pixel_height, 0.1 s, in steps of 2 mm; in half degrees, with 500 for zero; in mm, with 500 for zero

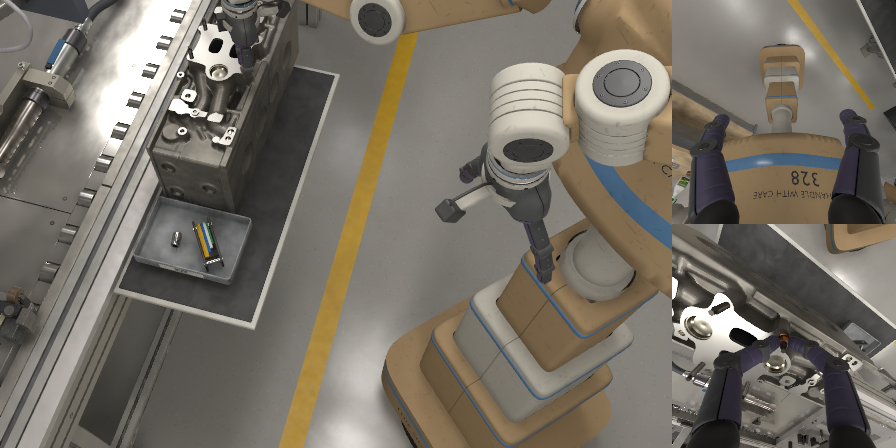R -150 1010 865, -5 100 1, 26 2 -96, 7, tips 0 -12 145, 0 12 145. L 209 700 372, 16 98 9, -50 0 86, 126, tips 0 75 146, 0 -74 147. Camera 2117, 2 88 47, 100 -2 0

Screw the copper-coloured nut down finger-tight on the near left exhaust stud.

R243064553497559501493t500509496i500486494 L504222708
